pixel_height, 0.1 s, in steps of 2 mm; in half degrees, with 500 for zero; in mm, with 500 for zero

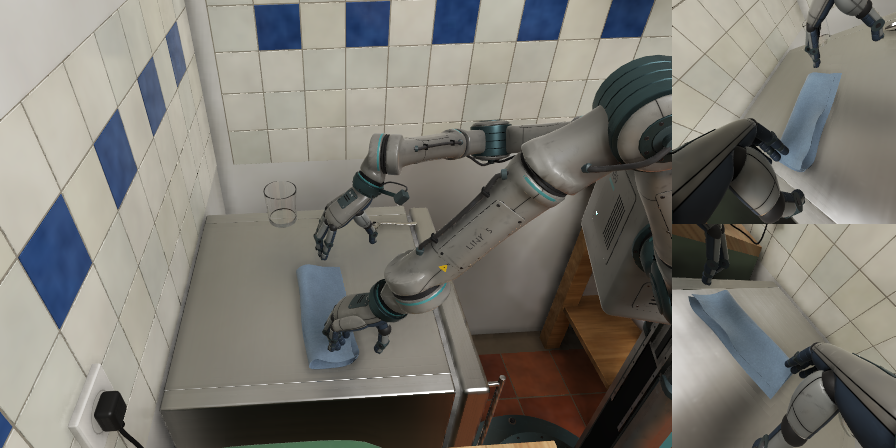R 14 688 782, 9 100 3, -94 9 -33, 93, tips 15 -10 122, 21 103 119, 4 105 123, -13 105 119, -28 102 98. L 32 687 534, 7 100 -4, 89 -8 -45, 50, tips 15 -15 122, 21 -80 123, 4 -80 123, -12 -80 119, -28 -82 106. Camera 1609, -1 62 78, 100 2 0

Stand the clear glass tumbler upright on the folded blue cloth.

R337225478500515502500t500501500i500500500m500500500r500500500l500500500 L362332477501505501501t500500500i500500500m500500500r500500500l500500500
